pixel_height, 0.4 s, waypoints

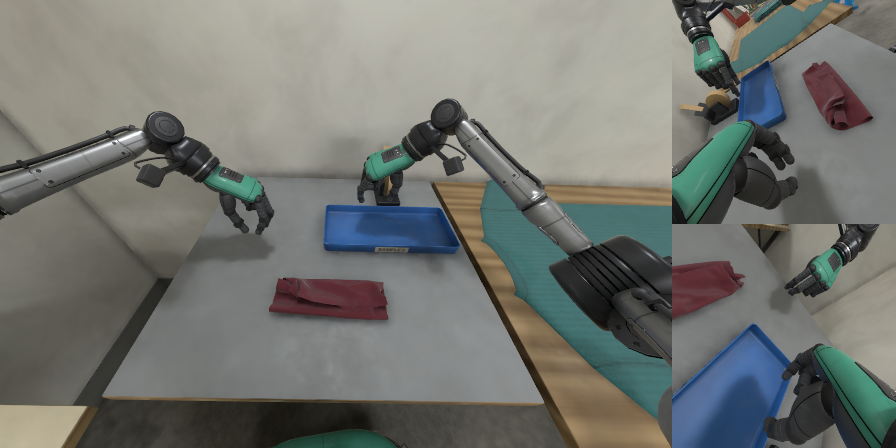R 105 333 441, -2 98 18, -100 0 -7, 35, tips 15 12 125, 15 80 126, 6 44 75, -10 40 66, -22 39 59. L -175 349 348, 1 100 -9, -99 0 -12, 14, tips 15 -32 124, 23 -61 125, 6 -62 125, -10 -40 66, -22 -39 59. Base. Camera 431, 2 69 72, 100 -3 0

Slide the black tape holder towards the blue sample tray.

R395167128549510502497t500502500i500500499m500499500r500500501l500500499 L251226083500500500501t500500500i500499500m500499500r500500500l501500500 B500500500
